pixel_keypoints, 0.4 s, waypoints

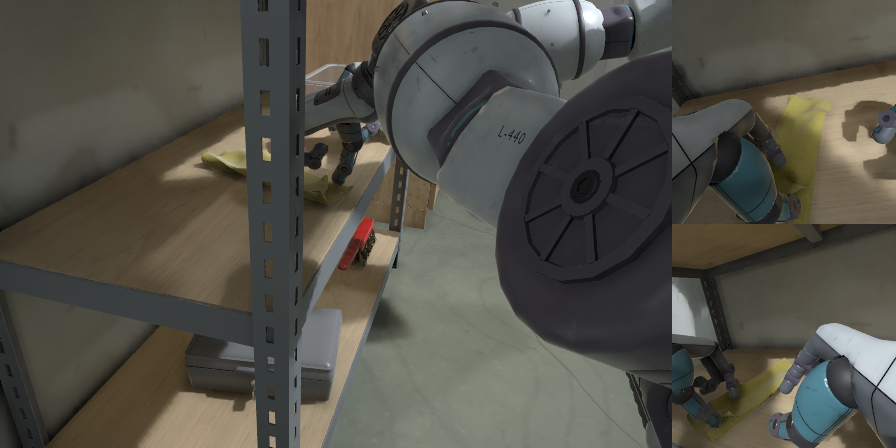R 21 -163 862, -38 88 -30, -92 -40 1, 15, tips 21 33 153, 23 83 155, 9 54 93. L -27 -78 764, -4 69 73, 100 8 -2, 24, tips 21 -27 153, 22 -89 155, 9 -54 93. Camera 757, 4 -89 -45

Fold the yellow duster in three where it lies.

R537273501520361501503350501t500500500i499500500m500500500 L484324501495427502469423502t500498500i500503500m500500500
